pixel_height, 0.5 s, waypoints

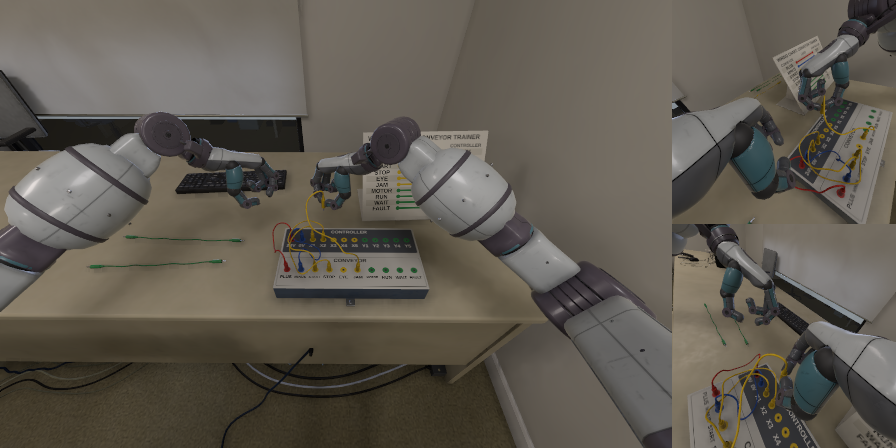R -32 432 508, -29 94 -20, -65 -4 76, 0, tips 23 44 133, 27 68 136, 9 56 79. L -191 417 503, 32 92 -22, -57 0 -82, 12, tips 24 -35 133, 26 -81 136, 9 -54 93. Base. Head 0 45. Camera 628, 0 71 71, 100 0 0

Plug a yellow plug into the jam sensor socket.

R332227101500500501500t504519490i504483489m500500500 L263200211500500500501t500501500i500499500m500500500 B500500500
